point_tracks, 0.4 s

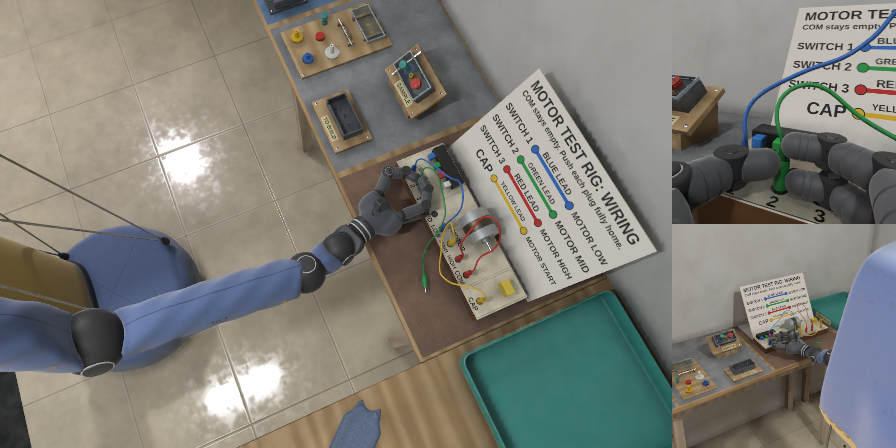R 204 -106 1096, 75 -62 21, 66 72 -22, 2, tips 0 -14 159, 15 7 161, -15 12 160. Base. Camera 1081, 0 -29 -96
0: (383.6, 209.3, 1.071)
1: (417.4, 175.2, 1.099)
2: (423.7, 181.5, 1.094)
3: (0.000, -0.014, 0.159)
4: (0.015, 0.007, 0.161)
5: (-0.015, 0.012, 0.160)
base: (0.000, 0.000, 0.000)

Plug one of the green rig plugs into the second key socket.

0: (383.0, 211.2, 1.082)
1: (416.7, 177.6, 1.110)
2: (422.5, 183.4, 1.106)
3: (0.000, 0.000, 0.149)
4: (0.015, -0.006, 0.152)
5: (-0.015, 0.000, 0.153)
